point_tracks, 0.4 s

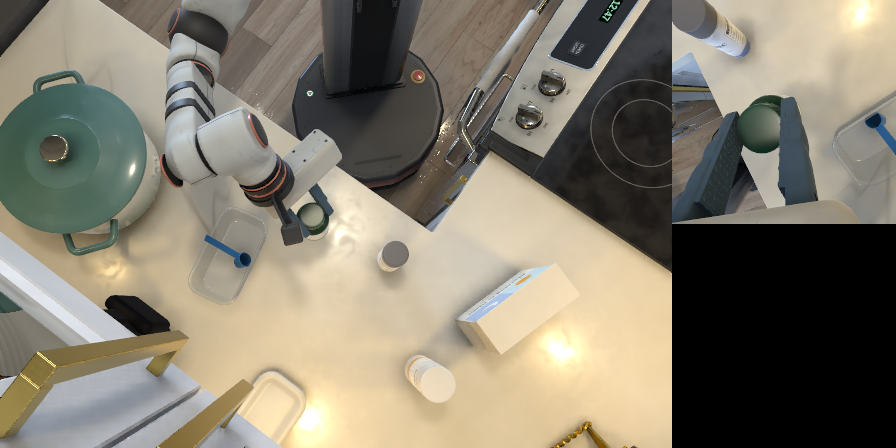R -48 3 779, 34 48 81, -72 69 -10, 37. Camera 936, 0 -16 -99
0: (267.6, 181.3, 0.683)
1: (317.0, 211.9, 0.782)
2: (289.6, 237.9, 0.776)

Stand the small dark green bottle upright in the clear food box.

0: (203.1, 172.0, 0.630)
1: (260.5, 211.4, 0.729)
2: (233.4, 232.4, 0.724)
